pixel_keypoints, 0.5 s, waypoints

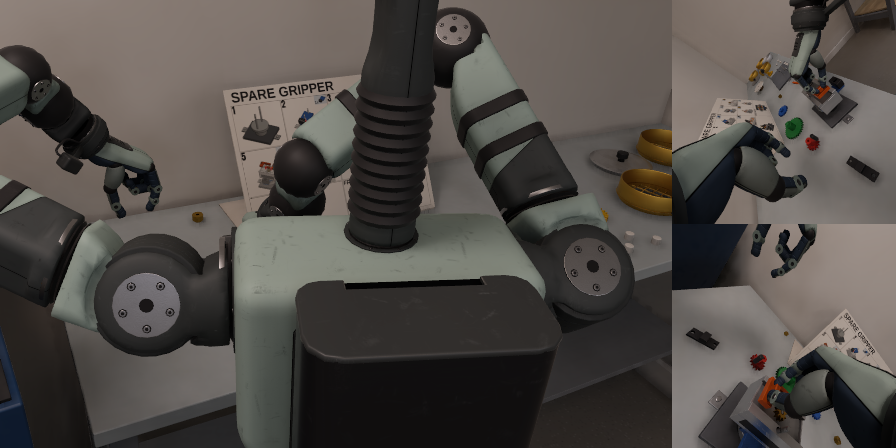R -120 59 1002, -13 81 58, -39 -58 72, 0, tips 13 31 103, 14 49 105, 6 38 53, -9 36 47. L -294 -25 994, -5 86 52, -84 24 -49, 17, tips 12 -18 105, 13 -60 105, 6 -36 62, -8 -33 56. Base. Camera 1520, 6 -86 -51

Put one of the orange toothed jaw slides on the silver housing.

R428468503423568510420557506t501507498i501492497m500500500r500500500 L292361500289478501311470499t500500500m500500499r500500499 B500500500
